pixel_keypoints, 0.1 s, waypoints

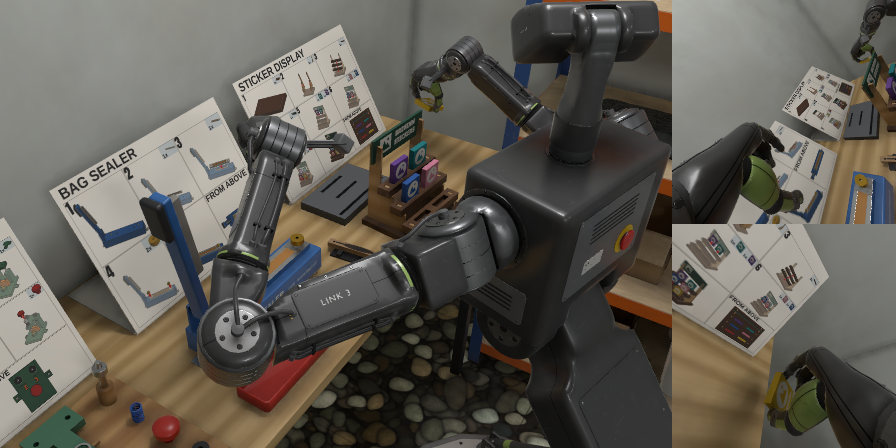R 227 -306 1773, 11 61 79, -65 -55 52, 29, tips 15 16 124, 16 76 125, 6 45 63, -10 43 56, -22 42 51. L -117 -102 1212, -18 51 84, 16 86 -49, 41, tips 15 -8 124, 14 -85 125, 6 -43 74, -10 -41 66, -21 -39 60. Base. Camera 946, 0 -80 -60

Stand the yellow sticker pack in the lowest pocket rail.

R589261500594322502584312498t501518497i502483497m500500500r500500500l500500500 L439343499433434498429386500t500501500i500499500m500500500r500500500l500500500 B501500500
